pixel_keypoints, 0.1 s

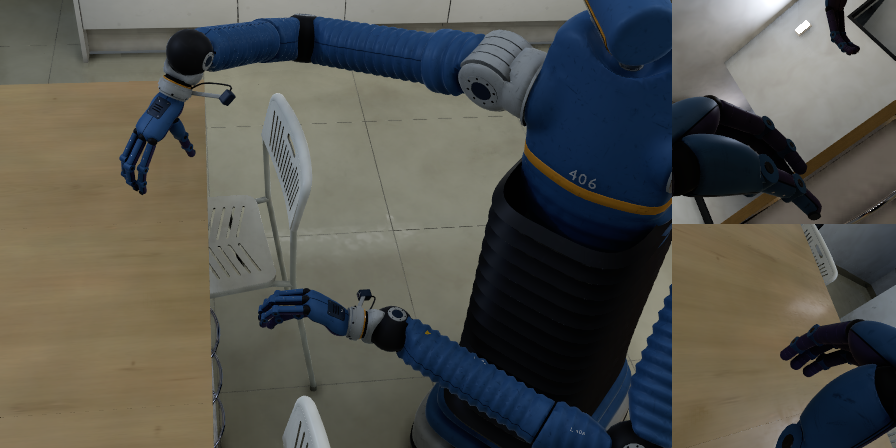R -332 -108 1738, -5 73 69, -62 52 -59, 116, tips 15 -27 139, 23 111 142, 6 111 142, -11 111 137. L -127 181 1706, -92 25 31, 40 62 67, 21, tips 15 -22 144, 23 -57 142, 6 -59 142, -10 -60 137. Camera 1431, 5 -73 -69

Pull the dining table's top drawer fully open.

R325343500 L480639514426658510419643514t500491500i499504498m499503499r500500500
